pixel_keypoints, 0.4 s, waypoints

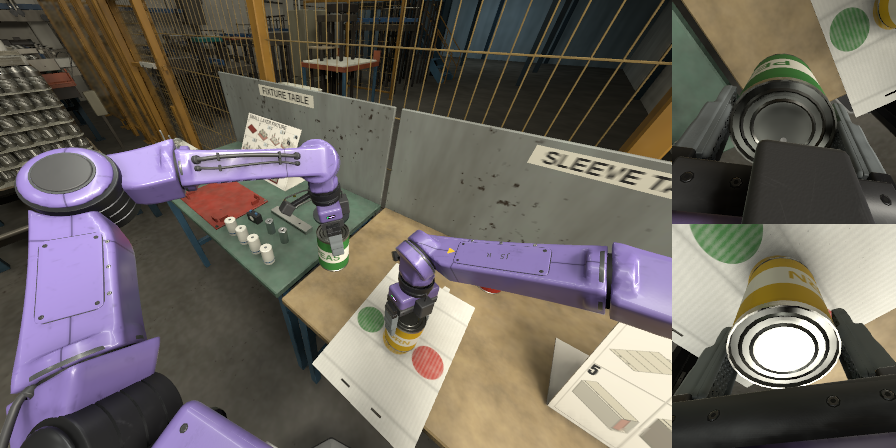R 169 229 549, 5 82 56, 93 -25 28, 83. L -5 33 583, 14 73 67, 19 64 -74, 84. Base. Camera 1480, 0 -75 -66

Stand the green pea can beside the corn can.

R574600520550659522582638514 L489460493501538502494499489 B500500500
